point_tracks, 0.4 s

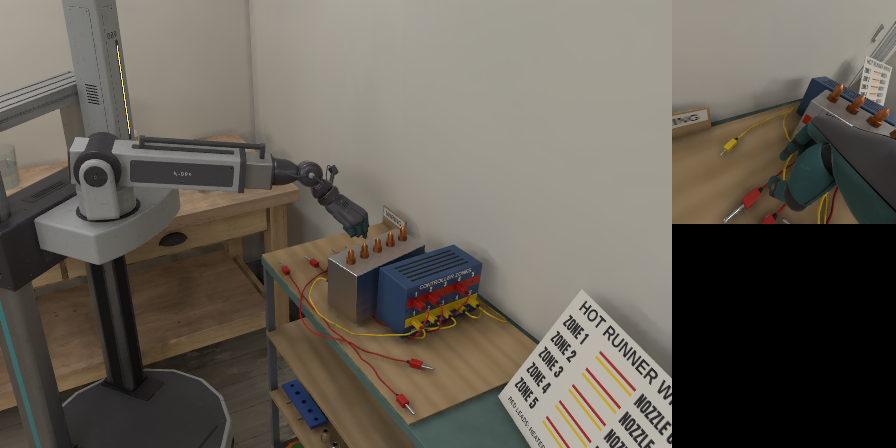R 62 25 1889, 17 71 69, 84 26 -47, 10, tips 15 27 122, 15 68 123, 6 36 87, -9 31 78, -18 32 70. Base. Camera 1884, 1 -88 -48
0: (350.6, 200.9, 1.807)
1: (352.4, 230.4, 1.896)
2: (361.7, 233.3, 1.882)
3: (0.015, 0.027, 0.122)
4: (0.015, 0.068, 0.123)
5: (0.006, 0.036, 0.087)
6: (-0.009, 0.031, 0.078)
7: (-0.018, 0.032, 0.070)
base: (0.000, 0.000, 0.000)

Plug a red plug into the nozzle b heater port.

0: (353.8, 203.4, 1.815)
1: (351.2, 232.6, 1.905)
2: (361.4, 234.1, 1.898)
5: (0.006, 0.036, 0.086)
6: (-0.009, 0.030, 0.077)
